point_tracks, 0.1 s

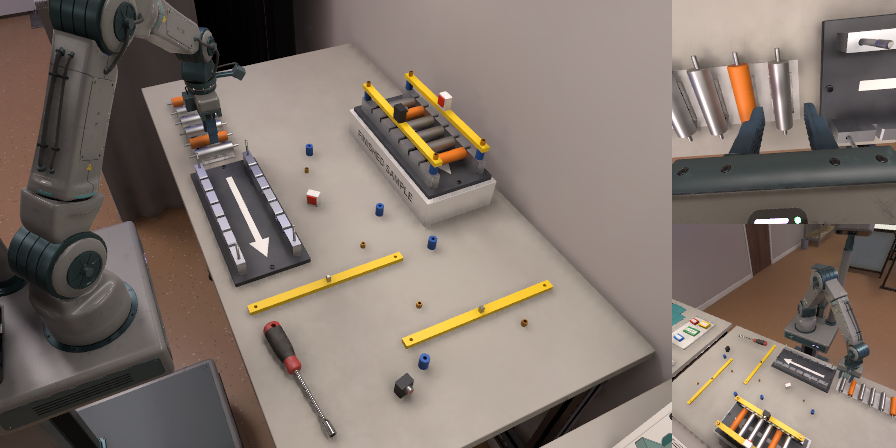R -299 -219 1277, -1 70 72, 42 65 -63, 42. Base. Camera 843, 1 -69 -72
0: (201.2, 87.2, 1.190)
1: (206.4, 124.4, 1.296)
2: (213.4, 138.5, 1.257)
base: (0.000, 0.000, 0.000)

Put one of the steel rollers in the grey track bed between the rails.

0: (201.4, 88.9, 1.194)
1: (206.7, 125.6, 1.300)
2: (213.6, 139.9, 1.261)
